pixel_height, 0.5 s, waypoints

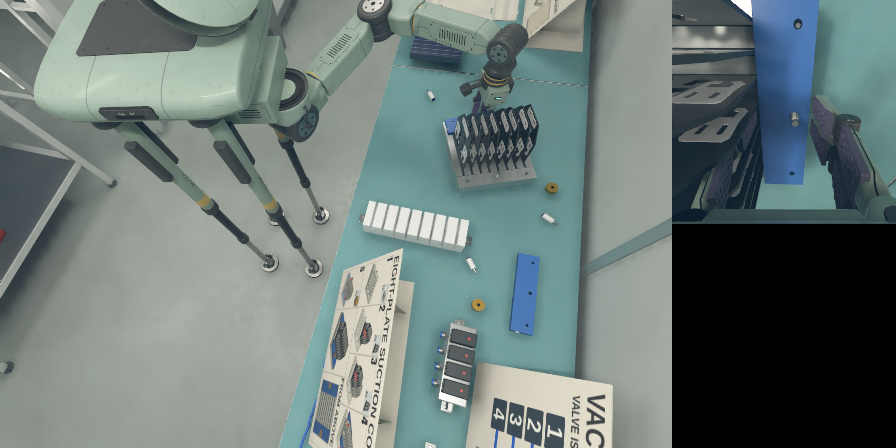R 315 887 689, 1 100 -3, -8 3 100, 56. Base. Camera 947, -12 91 39, 99 13 0

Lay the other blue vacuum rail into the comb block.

R484095117500493500500 B500500500
